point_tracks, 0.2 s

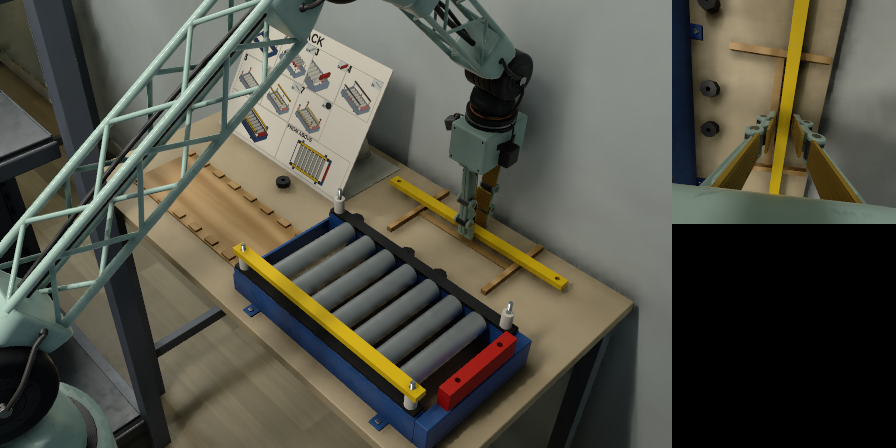R 272 -5 1470, 0 76 65, 73 -44 52, 32. Camera 990, 0 -76 -65
0: (480.6, 171.9, 1.392)
1: (464.3, 226.4, 1.457)
2: (480.9, 214.9, 1.484)

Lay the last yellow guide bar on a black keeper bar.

0: (480.2, 172.7, 1.393)
1: (464.1, 227.1, 1.458)
2: (480.8, 215.5, 1.485)
